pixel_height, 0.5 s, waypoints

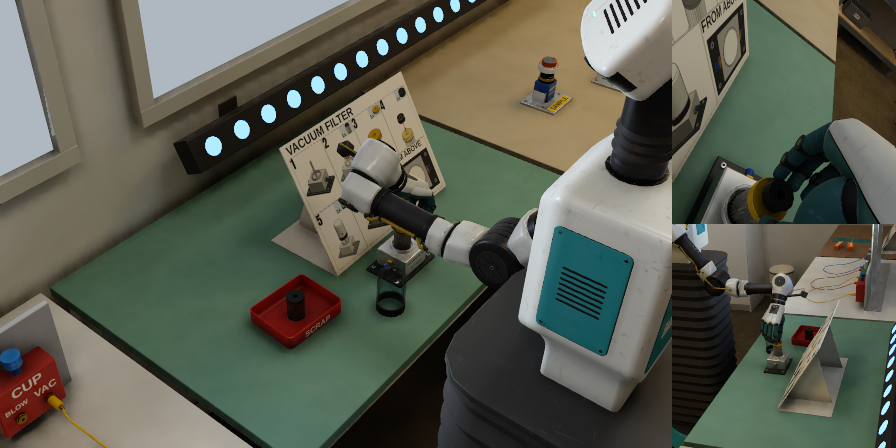R 137 1034 1324, 0 100 -1, 72 1 69, 31, tips 16 25 124, 21 71 126, 4 69 125, -13 65 122, -28 67 109. Base. Camera 1161, 0 62 78, 100 0 0

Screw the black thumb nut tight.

R404217128501360500503t499498500i500501499m500503500r500506500l500507500 B500500500
